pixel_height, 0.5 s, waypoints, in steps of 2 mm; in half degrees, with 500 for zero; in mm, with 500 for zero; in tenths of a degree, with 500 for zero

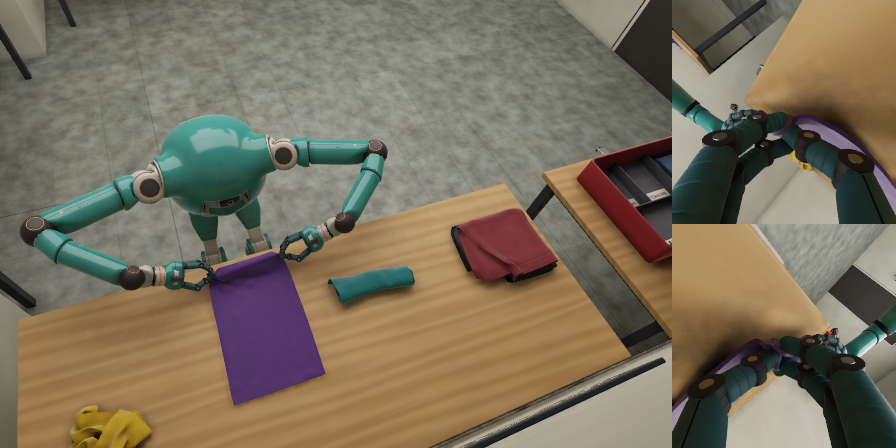R -305 1279 630, 83 46 32, 6 -65 76, 0, tips 0 -13 146, 12 4 146, -12 2 147. L -73 1279 715, -84 45 -29, 53 64 -55, 0, tips 0 7 144, 12 -4 146, -12 3 143. Base. Camera 2130, 7 83 55, 100 -8 0

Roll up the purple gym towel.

R209273425537518508500t500515493i500490495m500488494 L283253425534482519500t500490495i500510495m500502499
